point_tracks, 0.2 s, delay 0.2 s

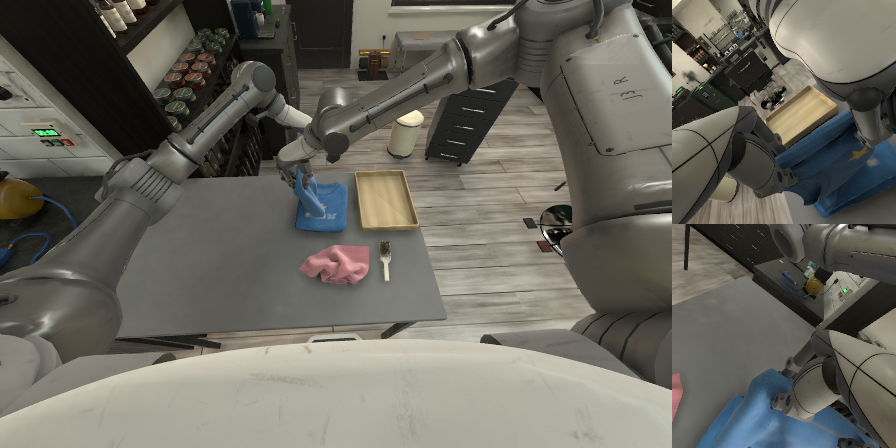R -109 -109 634, 0 54 84, -100 1 -1, 4, tips 16 33 135, 26 52 135, 9 55 137, -11 53 132. L -97 -220 704, 0 54 84, -100 1 -1, 4, tips 16 -33 135, 25 -53 135, 9 -54 136, -11 -53 132. Base. Camera 681, 0 -54 -84
0: (289.3, 149.9, 0.532)
1: (300.8, 184.3, 0.634)
2: (292.3, 184.4, 0.633)
3: (0.016, 0.033, 0.135)
4: (0.026, 0.052, 0.135)
5: (0.009, 0.055, 0.137)
6: (-0.011, 0.053, 0.132)
10: (298.9, 117.4, 0.603)
11: (300.3, 153.1, 0.704)
12: (307.9, 153.0, 0.704)
13: (0.016, -0.033, 0.135)
14: (0.025, -0.053, 0.135)
15: (0.009, -0.054, 0.136)
16: (-0.011, -0.053, 0.132)
base: (0.000, 0.000, 0.000)

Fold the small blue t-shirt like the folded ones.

0: (295.4, 151.2, 0.534)
1: (301.2, 185.5, 0.636)
2: (293.9, 185.1, 0.634)
3: (0.022, 0.076, 0.115)
4: (0.019, 0.032, 0.125)
5: (0.005, 0.040, 0.129)
6: (-0.011, 0.052, 0.131)
10: (303.6, 118.4, 0.604)
11: (301.6, 153.6, 0.704)
12: (308.0, 153.9, 0.706)
13: (0.022, -0.076, 0.116)
14: (0.019, -0.030, 0.124)
15: (0.005, -0.041, 0.129)
16: (-0.011, -0.051, 0.131)
